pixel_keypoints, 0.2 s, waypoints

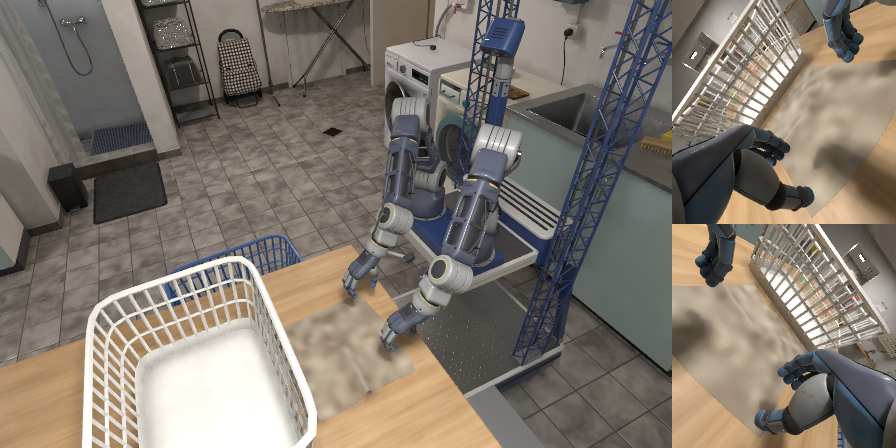R 75 177 1146, 5 78 62, -87 34 -36, 48, tips 12 9 105, 18 70 106, 4 70 106, -11 70 103. L 154 275 1019, 4 78 62, 94 -24 24, 49, tips 13 -8 105, 18 -70 106, 3 -70 105, -11 -70 102. Camera 1825, -6 -78 -63

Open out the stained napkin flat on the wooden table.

R526558512537596513514614510t500500500i500500500m500500500r500500500 L564626519573669516550679518t500500500i500500500m500499500r500500500
